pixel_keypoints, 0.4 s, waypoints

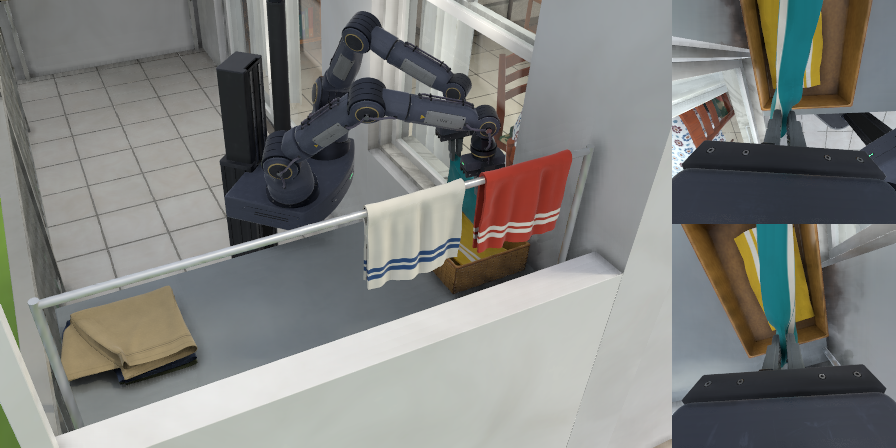R 402 -91 1918, 8 77 63, 96 -22 15, 8. L 357 -206 2068, 8 78 62, -96 22 -15, 8. Base. Camera 2143, 0 -80 -60

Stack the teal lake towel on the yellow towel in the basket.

R660411506657464507662461507 L621362501619413502625410502 B500500500
